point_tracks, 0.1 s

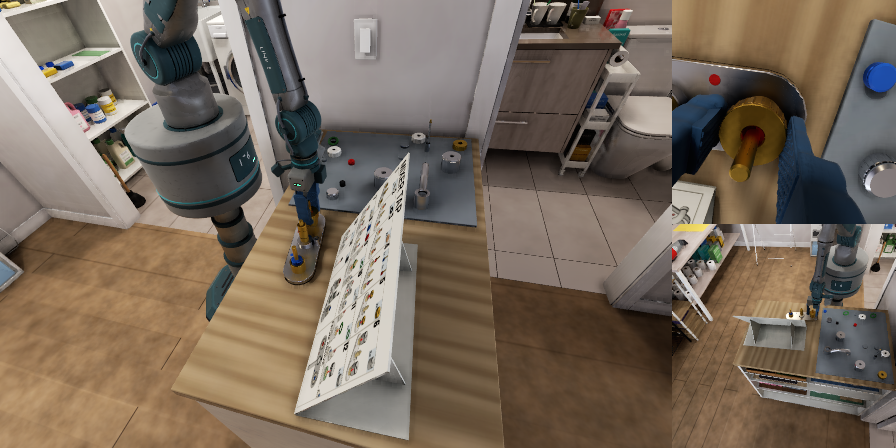R -62 -42 864, 8 71 70, 29 -69 67, 43. Base. Camera 615, -8 -71 -70
0: (305.8, 170.3, 0.780)
1: (307.9, 215.0, 0.843)
2: (315.9, 199.7, 0.885)
base: (0.000, 0.000, 0.000)

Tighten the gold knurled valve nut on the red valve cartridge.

0: (307.0, 170.6, 0.779)
1: (307.8, 214.2, 0.846)
2: (318.4, 200.4, 0.882)
